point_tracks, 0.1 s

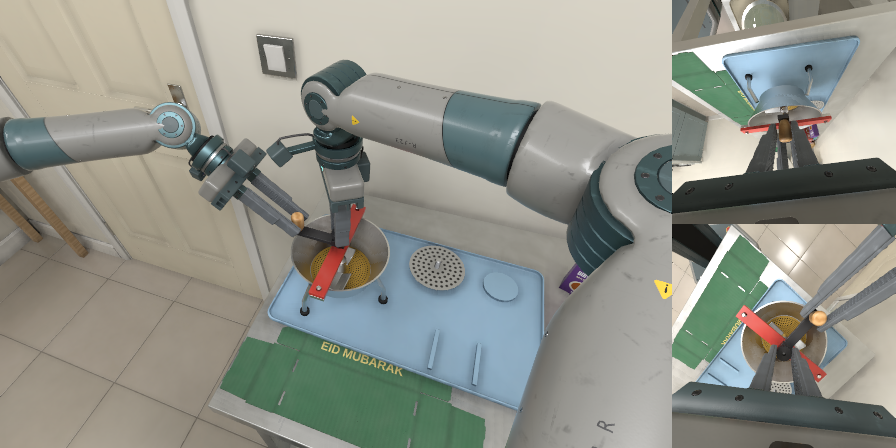R 7 14 640, 2 67 74, -20 -72 66, 26. L -73 -3 663, 75 61 27, 35 -70 63, 26. Base. Camera 666, -2 -67 -74
0: (337.8, 179.8, 0.551)
1: (341.7, 240.9, 0.624)
2: (336.4, 221.7, 0.655)
10: (242.7, 179.7, 0.631)
11: (300.6, 213.0, 0.678)
12: (290.2, 230.4, 0.648)
base: (0.000, 0.000, 0.000)

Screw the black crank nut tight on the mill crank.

0: (337.7, 180.3, 0.552)
1: (339.1, 235.5, 0.634)
2: (339.3, 227.0, 0.647)
10: (242.6, 179.8, 0.631)
11: (300.6, 213.2, 0.677)
12: (290.1, 230.5, 0.648)
